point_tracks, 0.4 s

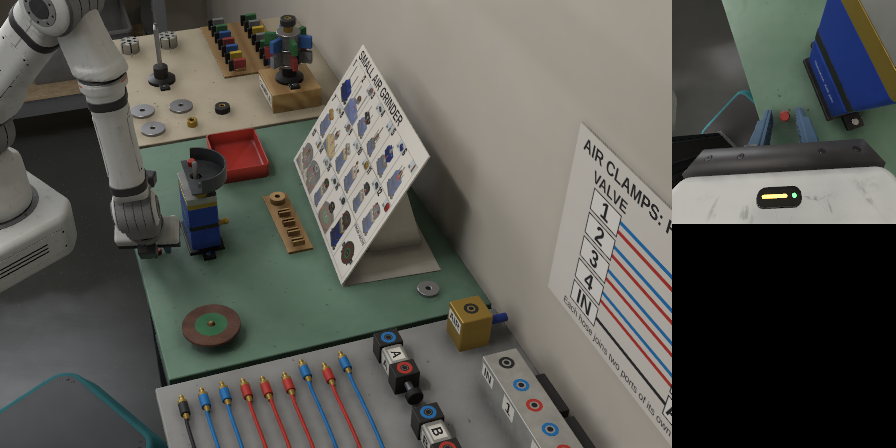R -341 44 1737, -3 30 95, 100 -4 5, 32. Base. Camera 1128, 1 -79 -62
0: (145.0, 227.5, 1.622)
1: (141.4, 246.8, 1.736)
2: (169.1, 245.7, 1.738)
base: (0.000, 0.000, 0.000)

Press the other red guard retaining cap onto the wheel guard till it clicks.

0: (144.8, 227.3, 1.623)
1: (149.8, 246.3, 1.737)
2: (160.5, 245.9, 1.738)
